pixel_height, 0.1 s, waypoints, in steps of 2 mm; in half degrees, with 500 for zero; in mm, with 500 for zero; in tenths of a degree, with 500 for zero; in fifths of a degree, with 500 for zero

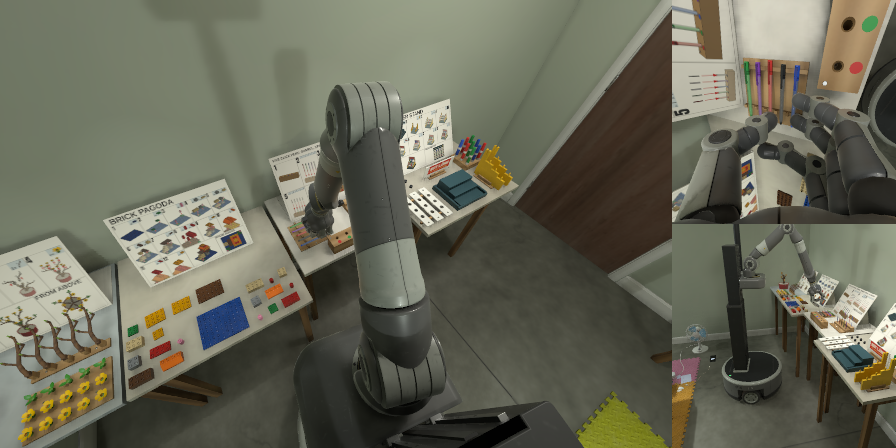R -84 818 629, -17 94 29, 47 34 -81, 16, tips 0 -21 176, 30 19 178, 0 19 178, -30 -23 152. Base. Head -20 52. Camera 1716, 0 79 62, 100 0 0

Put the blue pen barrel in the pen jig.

R314227444500500500501t500500500i500500500m500500500r500498495
